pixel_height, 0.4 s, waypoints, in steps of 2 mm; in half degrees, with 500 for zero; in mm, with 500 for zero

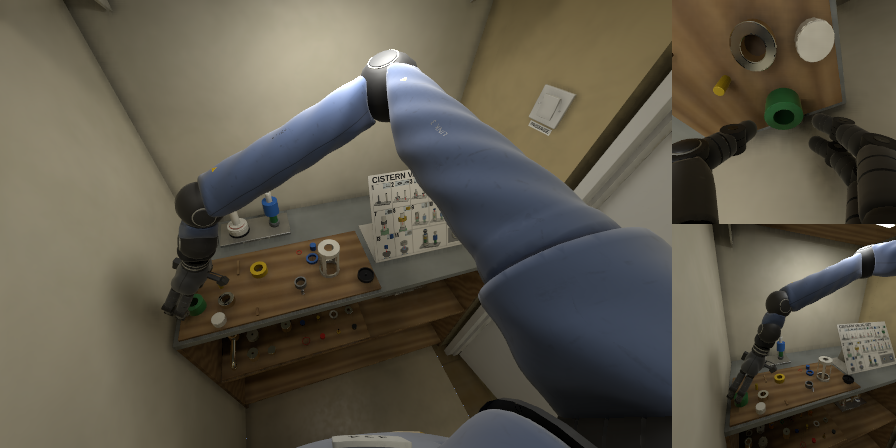R -411 644 369, -44 90 2, -19 -7 -98, 65, tips 0 -44 176, 15 43 178, -15 43 178. Camera 1541, 0 70 71, 100 0 0

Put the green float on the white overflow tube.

R194302428500500500501t500500500i500500500m500500500
